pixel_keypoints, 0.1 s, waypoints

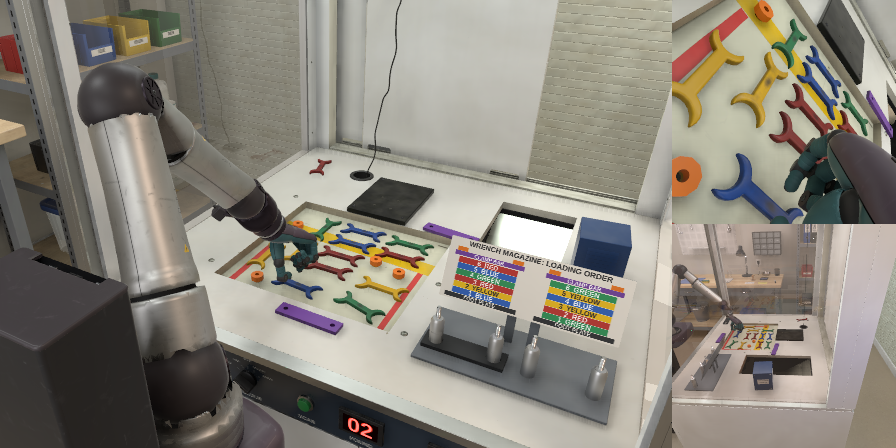R -83 110 1209, 17 94 29, 54 -33 77, 12, tips 17 28 106, 18 66 108, 6 43 75, -10 40 66, -22 39 59. Base. Camera 693, 1 -87 -49

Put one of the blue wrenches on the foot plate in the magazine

R445497494456579505464570500t500501500i500500500m500500500r500500500l500500499 B500500500
